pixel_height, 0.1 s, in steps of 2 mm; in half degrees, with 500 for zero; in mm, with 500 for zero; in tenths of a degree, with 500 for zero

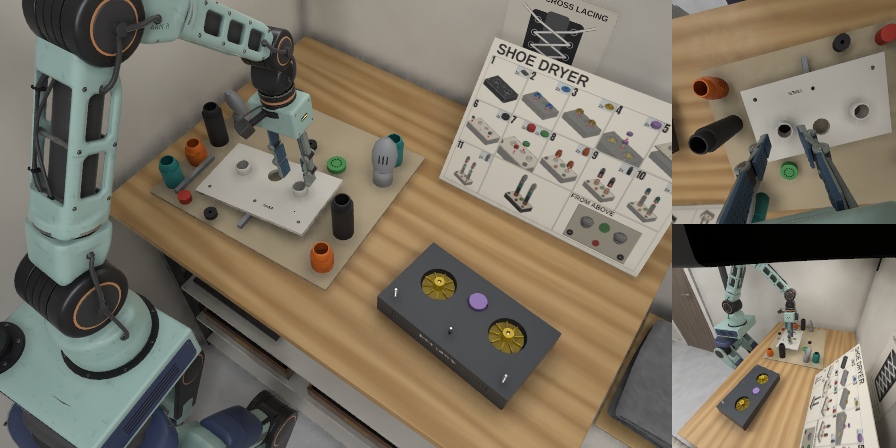R -109 851 758, 8 100 -5, -86 9 50, 48. Base. Camera 1746, -3 81 59, 100 4 0

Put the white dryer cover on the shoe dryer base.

R297176439 B500500500
